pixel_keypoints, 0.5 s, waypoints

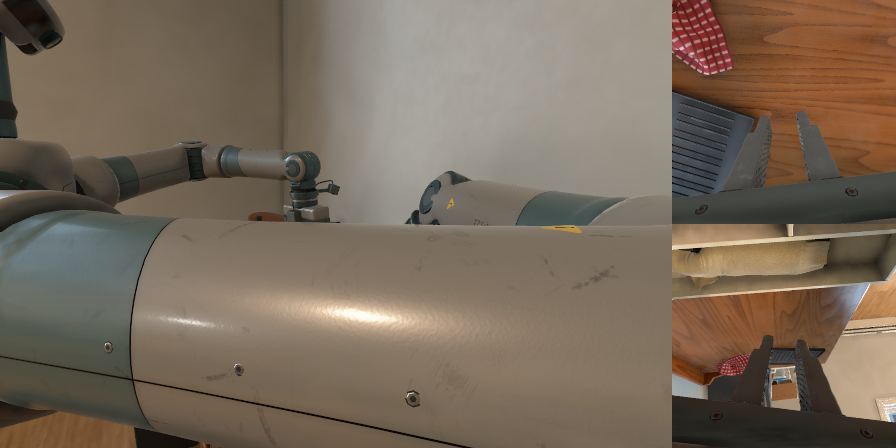R 40 131 623, -38 57 73, -92 -13 -37, 26. L -64 115 978, 7 97 23, 65 13 -75, 31. Base. Camera 423, 2 -98 -18

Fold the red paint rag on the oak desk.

R554606570524608585502615577 L475525632484588631473582625 B500500500
